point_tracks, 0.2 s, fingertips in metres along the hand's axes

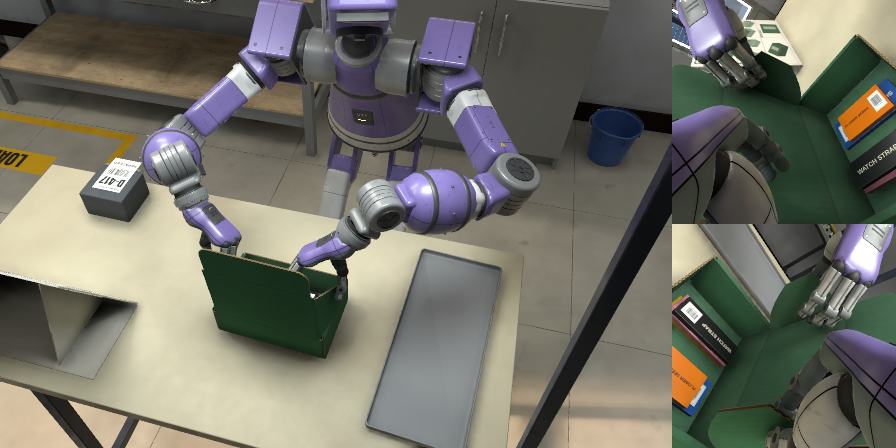R -230 89 1179, -17 89 42, 91 30 -28, 0, tips 15 35 123, 21 46 124, 7 48 125, -12 49 121. L -33 129 1139, -4 91 41, 99 10 -12, 61, tips 15 -9 124, 21 -85 126, 4 -85 126, -13 -86 122. Base. Camera 1916, -2 -67 -74
0: (222.4, 213.1, 1.129)
1: (212.3, 267.0, 1.181)
2: (221.1, 270.3, 1.176)
3 thumb: (0.015, 0.035, 0.123)
4 index: (0.021, 0.046, 0.124)
5 middle: (0.007, 0.048, 0.125)
6 ring: (-0.012, 0.049, 0.121)
10: (319.4, 234.2, 1.089)
11: (338.5, 294.2, 1.134)
12: (296.3, 289.4, 1.143)
13 thumb: (0.015, -0.009, 0.124)
14 index: (0.021, -0.085, 0.126)
15 middle: (0.004, -0.085, 0.126)
16 ring: (-0.013, -0.086, 0.122)
base: (0.000, 0.000, 0.000)

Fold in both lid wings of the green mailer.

0: (223.2, 214.3, 1.129)
1: (213.2, 268.0, 1.182)
2: (222.0, 271.4, 1.176)
3 thumb: (0.019, 0.065, 0.109)
4 index: (0.019, 0.031, 0.117)
5 middle: (0.005, 0.038, 0.119)
6 ring: (-0.012, 0.048, 0.121)
10: (318.0, 233.4, 1.090)
11: (337.0, 293.3, 1.135)
12: (295.3, 288.6, 1.144)
13 thumb: (0.017, -0.010, 0.125)
14 index: (0.021, -0.085, 0.125)
16 ring: (-0.014, -0.089, 0.122)
